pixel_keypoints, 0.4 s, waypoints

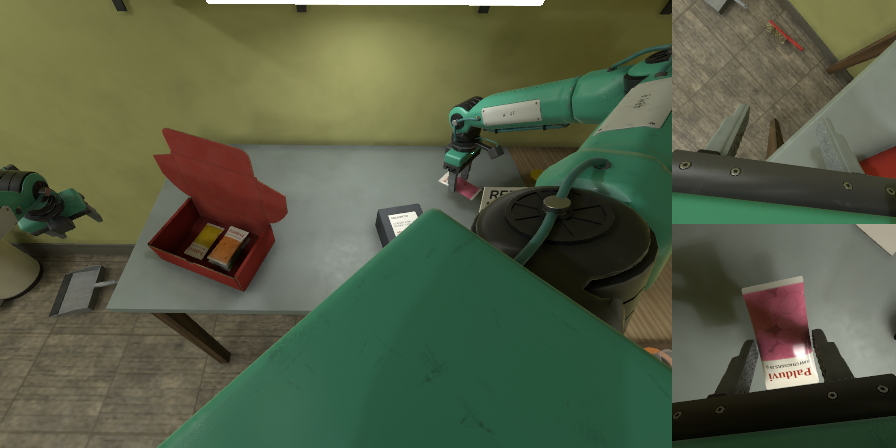R 358 -124 897, 16 68 72, -71 58 -40, 57. L -620 3 740, -22 30 93, 80 -49 35, 70. Base. Head -43 54. Camera 733, 0 -59 -81

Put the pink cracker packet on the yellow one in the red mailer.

R581390409583429429579456418 L212474499264487499224514499
